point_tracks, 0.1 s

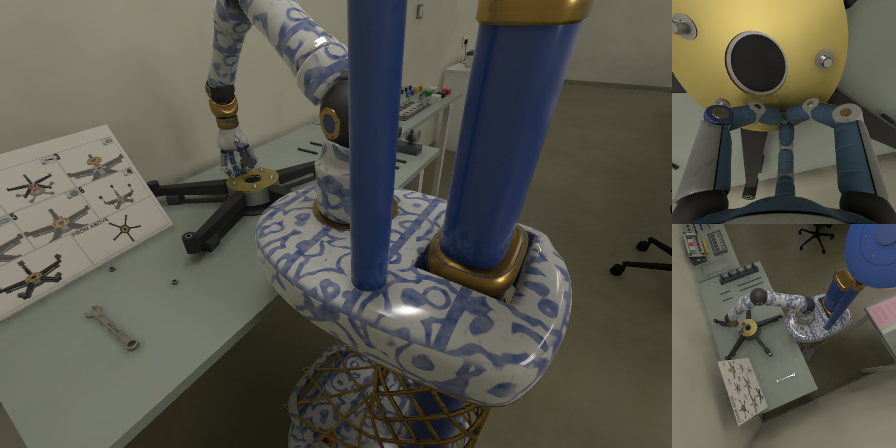R -300 -156 1034, 4 82 57, -100 4 1, 8, tips 0 -11 132, 12 4 132, -8 8 132. Base. Camera 1296, -3 -83 -56
0: (230.0, 135.3, 0.966)
1: (242.9, 172.7, 1.034)
2: (234.0, 173.1, 1.034)
3: (0.000, -0.011, 0.132)
4: (0.012, 0.004, 0.132)
5: (-0.008, 0.008, 0.132)
base: (0.000, 0.000, 0.000)

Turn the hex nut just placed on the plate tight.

0: (229.9, 134.8, 0.965)
1: (243.0, 173.4, 1.026)
2: (233.7, 171.4, 1.040)
3: (0.000, 0.010, 0.112)
4: (-0.018, -0.009, 0.099)
5: (0.016, -0.012, 0.101)
